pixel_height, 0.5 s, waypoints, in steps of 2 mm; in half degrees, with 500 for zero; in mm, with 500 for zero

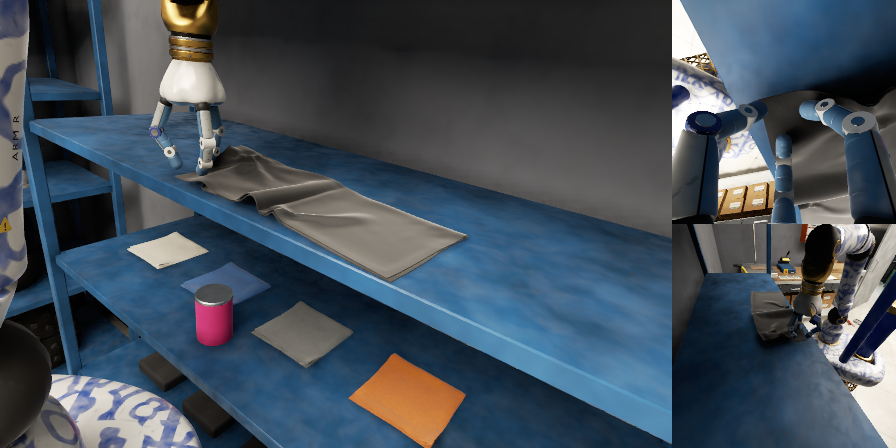R -204 177 623, 0 100 1, 99 0 12, 37, tips 0 -27 147, 23 13 147, -23 13 147. Camera 1424, 4 39 92, 100 -10 0

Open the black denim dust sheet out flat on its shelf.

R195167618499500501499t500501500i499500500m501499500
